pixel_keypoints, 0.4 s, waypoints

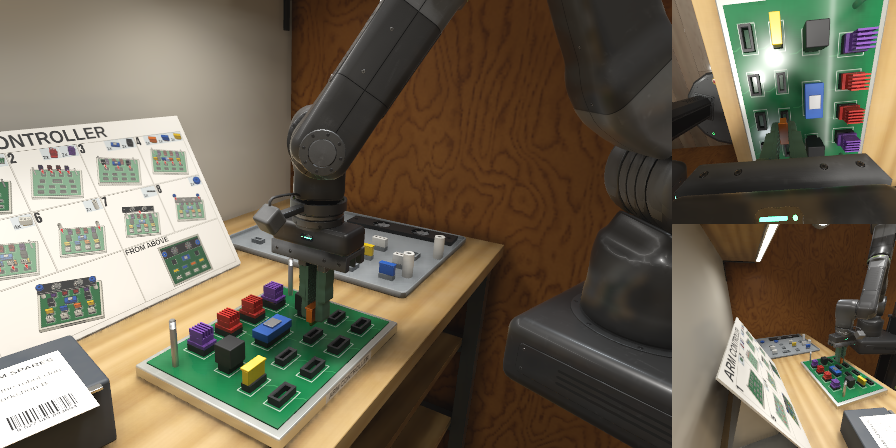R -27 111 641, -4 95 31, -85 -20 49, 11. Base. Camera 375, 4 -95 -32

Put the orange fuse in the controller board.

R481503503485634507472628499 B500500500
